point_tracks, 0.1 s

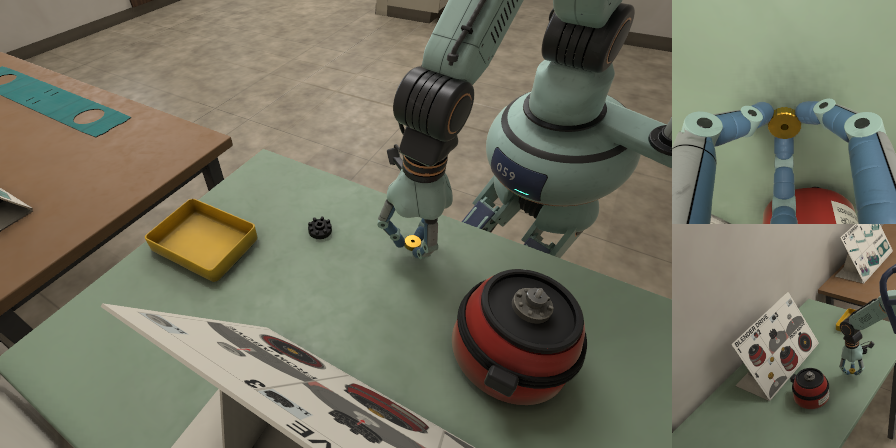R 128 29 670, 4 70 71, 98 10 -15, 23, tips 0 -19 146, 17 10 146, -17 10 147. Camera 537, -4 -70 -71
0: (419.8, 185.3, 0.585)
1: (398.7, 239.1, 0.673)
2: (424.5, 241.8, 0.667)
3: (0.000, -0.019, 0.146)
4: (0.017, 0.010, 0.146)
5: (-0.017, 0.010, 0.147)

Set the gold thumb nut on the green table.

0: (419.1, 190.0, 0.591)
1: (402.8, 243.1, 0.679)
2: (419.3, 245.0, 0.674)
3: (0.000, -0.011, 0.143)
4: (0.009, 0.005, 0.142)
5: (-0.008, 0.003, 0.142)
